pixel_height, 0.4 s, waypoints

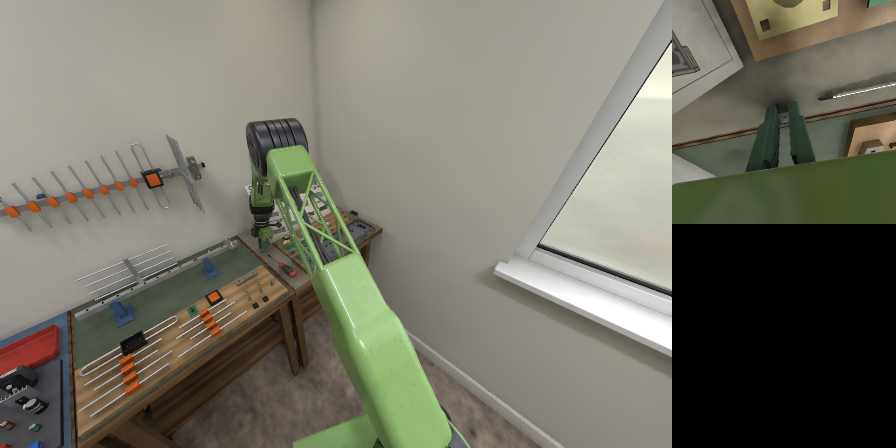R -350 708 811, -12 98 -13, 72 0 -70, 13. Base. Camera 701, 0 56 83, 100 0 0

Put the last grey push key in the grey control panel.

R262244031500500500495 B500500500
